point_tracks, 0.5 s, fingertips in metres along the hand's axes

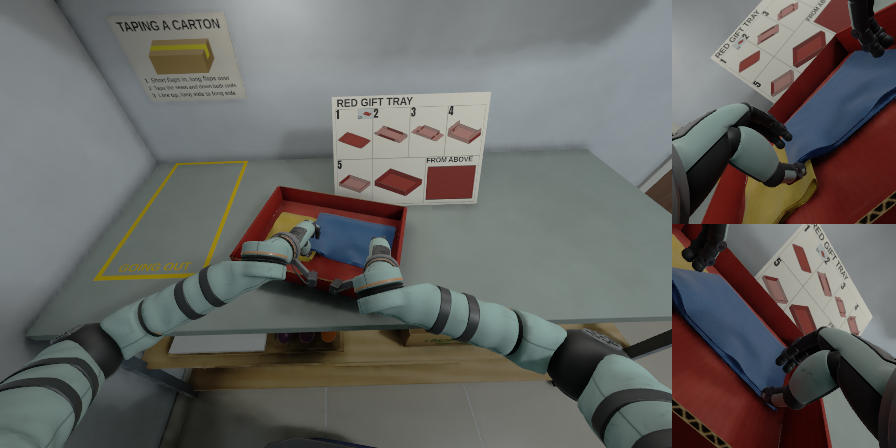R 93 83 598, 10 39 92, 20 -91 37, 31, tips 13 17 105, 18 61 106, 4 61 105. L -58 49 625, 14 39 91, -29 89 -34, 31, tips 13 -18 104, 18 -61 105, 3 -61 105. Base. Head 8 36. Camera 1311, -3 -68 -73
0: (377.5, 241.9, 0.489)
1: (373.2, 269.1, 0.589)
2: (376.3, 248.0, 0.608)
3 thumb: (0.013, 0.017, 0.105)
4 index: (0.018, 0.061, 0.106)
5 middle: (0.004, 0.061, 0.105)
10: (298.1, 224.0, 0.516)
11: (307.9, 252.8, 0.616)
12: (314.6, 233.6, 0.634)
13 thumb: (0.013, -0.018, 0.104)
14 index: (0.018, -0.061, 0.105)
15 middle: (0.003, -0.061, 0.105)
base: (0.000, 0.000, 0.000)
head: (0.138, 0.629)

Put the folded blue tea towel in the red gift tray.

0: (378.7, 234.2, 0.464)
1: (373.7, 265.9, 0.561)
2: (376.8, 244.3, 0.582)
3 thumb: (0.013, 0.016, 0.104)
5 middle: (0.004, 0.062, 0.105)
10: (295.6, 216.6, 0.495)
11: (305.4, 249.5, 0.593)
12: (312.6, 229.8, 0.612)
13 thumb: (0.013, -0.017, 0.104)
15 middle: (0.004, -0.061, 0.105)
